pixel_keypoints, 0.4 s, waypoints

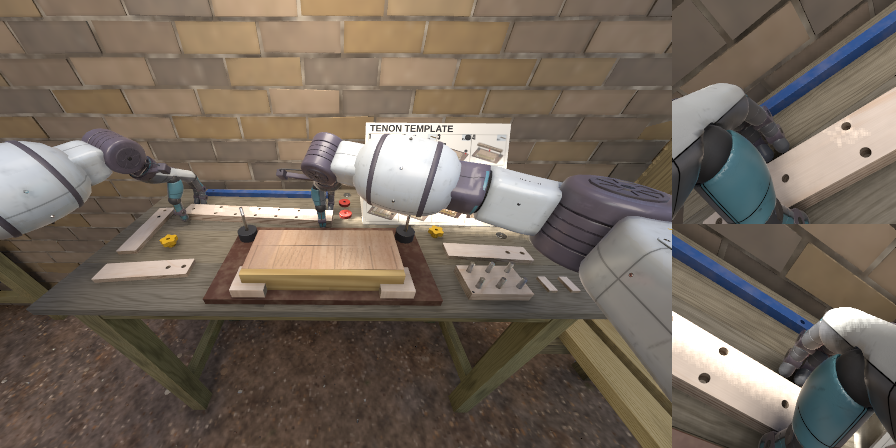R -36 -31 703, 0 80 60, 8 -60 80, 67, tips 21 15 153, 30 102 154, 6 102 154. L -467 -54 730, 0 80 60, -9 60 -80, 70, tips 21 -13 153, 30 -102 155, 5 -103 154. Camera 423, 0 -80 -60

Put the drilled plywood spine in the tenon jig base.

R486432501486495507489475495t500506500i500495500m500495500 L341423501349485506364465496t500495500i500505500m500505500
